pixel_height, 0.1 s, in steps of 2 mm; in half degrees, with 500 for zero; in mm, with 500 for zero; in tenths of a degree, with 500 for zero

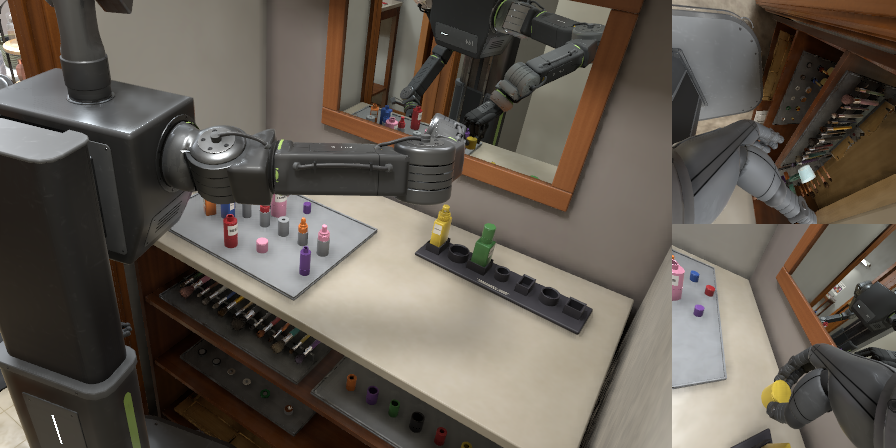R 232 635 1129, -1 100 0, -10 0 100, 21, tips 13 21 104, 20 54 106, 5 55 105, -8 35 47, -18 35 43. L -426 907 940, 90 -22 37, -25 -97 3, 81, tips 13 10 103, 18 -89 104, 3 -90 105, -11 -90 102, -24 -88 86. Base. Camera 1621, 4 56 83, 100 -8 0

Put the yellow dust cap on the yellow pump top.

R440190495499504499486t502519494i498490496m500491496r500500500l500500500 L117310357500500500500t500500500i500500500 B500500500
